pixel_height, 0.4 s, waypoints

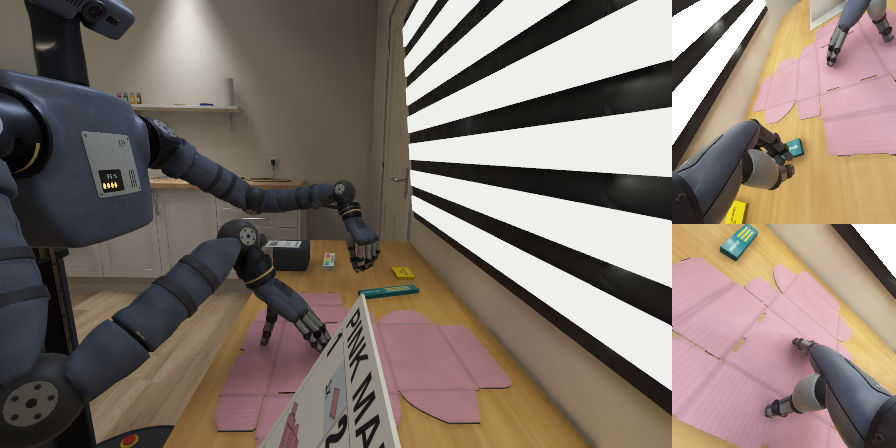R -99 359 550, -16 99 -1, 99 16 1, 96, tips 17 14 127, 25 136 106, 5 142 112, -16 136 106, -35 120 90. L 65 305 831, 0 100 0, -51 0 86, 3, tips 15 -38 125, 21 -56 125, 4 -56 125, -12 -56 122, -27 -59 109. Base. Camera 376, 0 22 98, 100 -2 0

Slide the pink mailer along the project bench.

R280342012500500503500t500500500i500500500m498495506r500500500l500500500 L356265070500500500501t500500500i500500500m500501500r500500500l500500500 B494500501
